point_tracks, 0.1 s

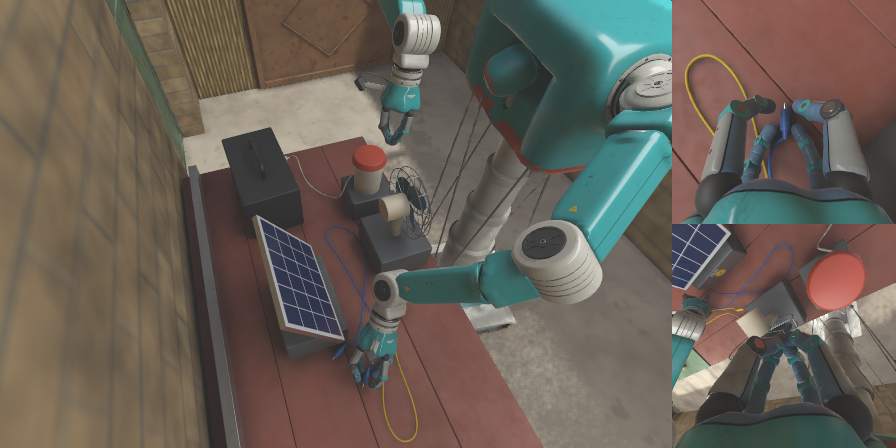R 123 -190 817, -12 75 65, 84 -27 46, 0, tips 0 -4 123, 6 0 123, 0 4 123, -6 0 124. L 66 324 785, -23 93 29, -87 -6 -49, 30, tips 0 22 123, 21 0 123, 0 -22 123, -21 0 123. Base. Camera 848, -1 -60 -80
0: (402.9, 84.0, 0.739)
1: (386.6, 138.4, 0.812)
2: (393.6, 137.0, 0.821)
3: (0.000, -0.004, 0.123)
4: (0.006, 0.000, 0.123)
5: (0.000, 0.004, 0.123)
6: (-0.006, 0.000, 0.124)
10: (380.6, 326.8, 0.750)
11: (356.1, 375.8, 0.773)
12: (375.4, 372.4, 0.797)
13: (0.000, 0.022, 0.123)
14: (0.021, 0.000, 0.123)
15: (0.000, -0.022, 0.123)
16: (-0.021, 0.000, 0.123)
base: (0.000, 0.000, 0.000)

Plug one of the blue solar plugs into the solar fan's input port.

0: (402.9, 83.7, 0.739)
1: (386.6, 138.2, 0.812)
2: (393.6, 136.8, 0.821)
3: (0.000, 0.026, 0.097)
4: (-0.033, 0.000, 0.082)
5: (0.000, -0.034, 0.082)
6: (0.034, 0.000, 0.081)
10: (380.1, 328.0, 0.755)
11: (355.7, 376.6, 0.778)
12: (374.8, 373.3, 0.802)
13: (0.000, 0.021, 0.123)
15: (0.000, -0.021, 0.123)
